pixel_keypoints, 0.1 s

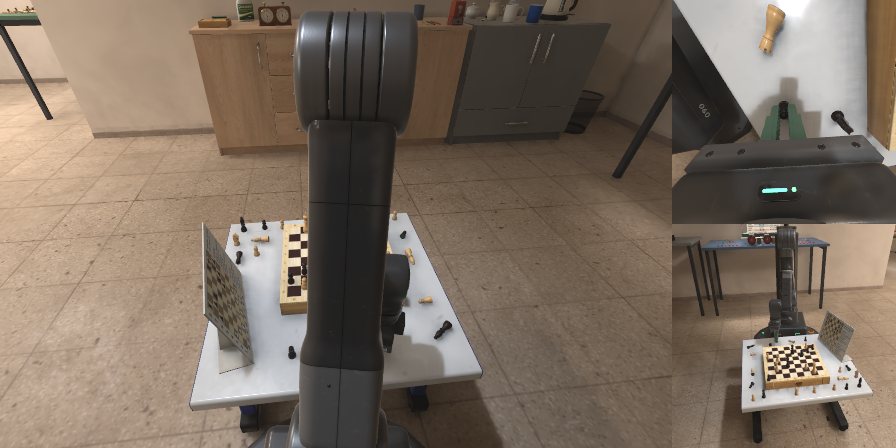R 91 268 715, 0 79 61, 17 -60 78, 11. Base. Camera 1075, 0 -79 -61

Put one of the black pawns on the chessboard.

R545623493540683499541668491 B500500500
